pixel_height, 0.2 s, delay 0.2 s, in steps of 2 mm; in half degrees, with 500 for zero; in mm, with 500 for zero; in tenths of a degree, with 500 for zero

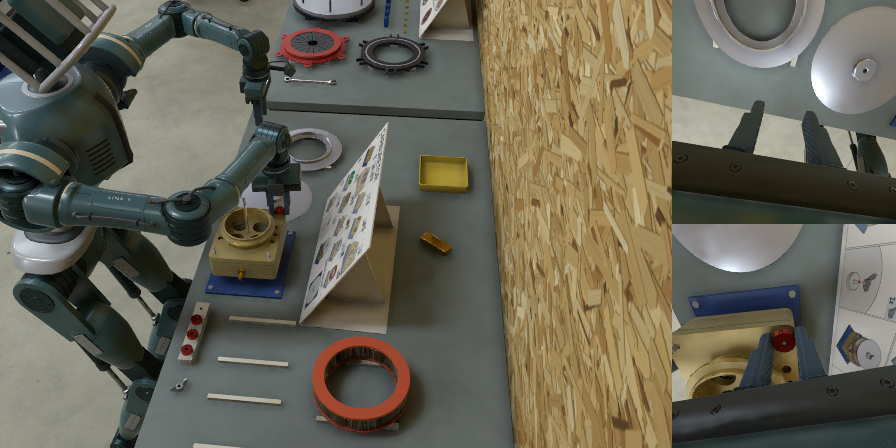R -147 1085 1210, 0 100 0, 100 0 1, 25. L -212 1037 1526, 0 100 0, -11 0 -99, 43. Base. Camera 2019, -1 68 73, 100 1 0

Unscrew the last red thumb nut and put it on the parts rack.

R278206470500500500476 B500500500
